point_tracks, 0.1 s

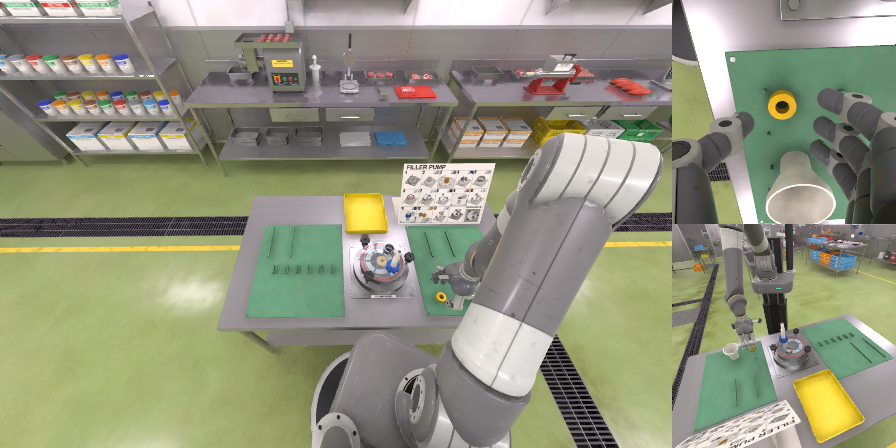R 421 256 853, 0 58 82, 8 -81 58, 60, tips 0 -43 176, 30 41 178, 0 41 178, -30 41 178. Base. Camera 911, 0 -60 -80
0: (459.8, 278.4, 0.755)
1: (447.9, 300.9, 0.830)
2: (443.5, 280.2, 0.876)
3: (0.000, -0.043, 0.176)
4: (0.030, 0.041, 0.178)
5: (0.000, 0.041, 0.178)
6: (-0.030, 0.041, 0.178)
base: (0.000, 0.000, 0.000)

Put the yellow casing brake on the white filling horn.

0: (459.5, 280.4, 0.764)
1: (447.6, 302.3, 0.839)
2: (443.2, 281.6, 0.885)
4: (0.030, 0.040, 0.178)
5: (0.000, 0.040, 0.178)
6: (-0.030, 0.040, 0.178)
